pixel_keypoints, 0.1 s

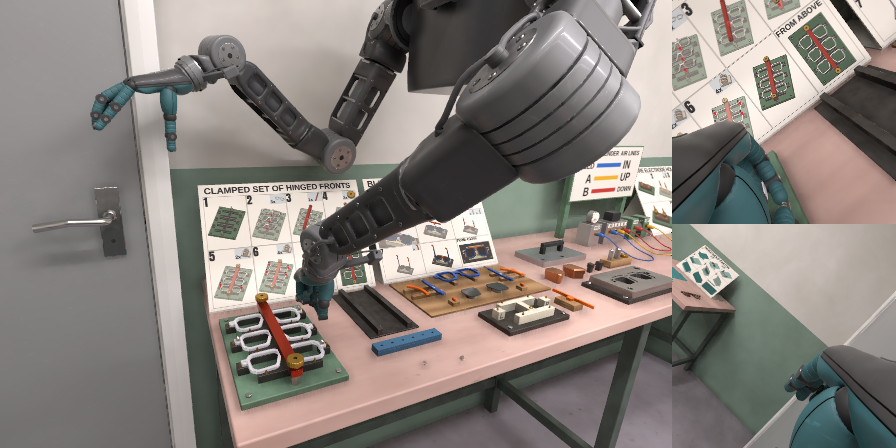R -352 -158 647, -33 94 11, -73 -18 -66, 96, tips 15 -12 123, 21 106 124, 4 106 125, -13 107 122. L -37 183 728, -4 96 29, 33 28 -90, 0, tips 17 -35 106, 19 -54 108, 7 -43 71, -10 -41 63. Base. Camera 422, 3 -96 -27

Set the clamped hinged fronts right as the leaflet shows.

R321268500336381501265349501 L473561493474649491468639496t500500499i500501500m500500500r500500500 B500500500
